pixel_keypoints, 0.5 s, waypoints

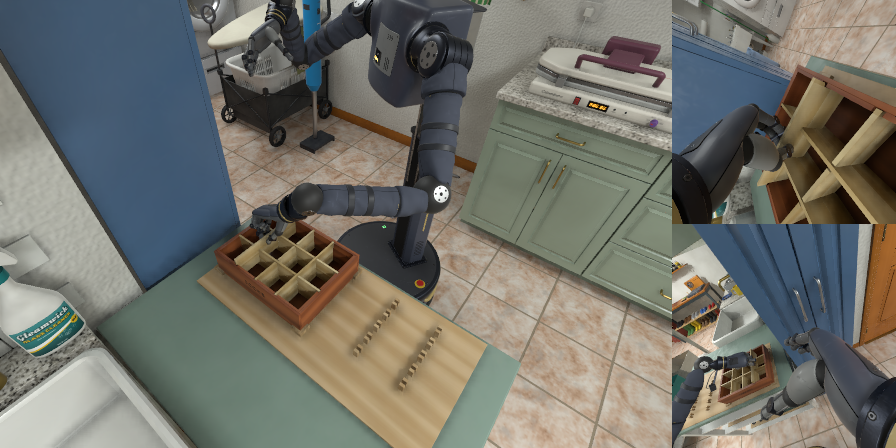R -187 -458 1033, 35 92 -16, -93 33 -16, 96, tips 15 -12 123, 21 106 124, 4 106 125, -13 107 122, -28 104 102. L -183 41 972, -34 81 47, 61 57 -55, 0, tips 18 -43 122, 21 -59 124, 4 -56 122, -10 -40 66, -21 -39 60. Base. Camera 809, 1 -71 -70

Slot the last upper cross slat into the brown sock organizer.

R420205500 L443470509434530509430523509t501484493i500509497m501507497r500500500l500500500 B500500500
